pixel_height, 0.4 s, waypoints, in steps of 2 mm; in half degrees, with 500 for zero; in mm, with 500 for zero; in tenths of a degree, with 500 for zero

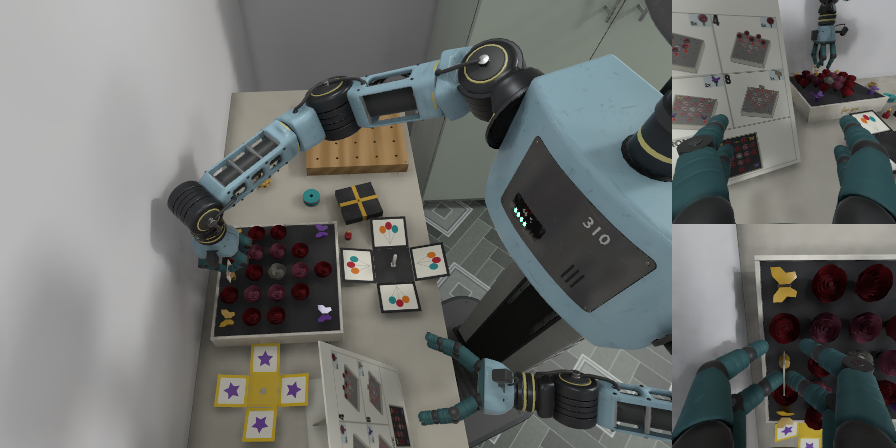R -230 776 394, 0 100 7, 100 -1 5, 32, tips 18 -24 131, 19 24 131, -19 8 127, -19 -8 127. L 161 757 153, -95 26 19, 20 0 98, 112, tips 19 66 131, 19 -66 131, -19 -66 131, -19 66 131. Base. Camera 1642, 0 85 53, 100 1 0

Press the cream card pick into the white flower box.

R228259433500500500483t500509501i500491500m500510505r500490505 L430377443t500500500i500500500m500500500 B500500500
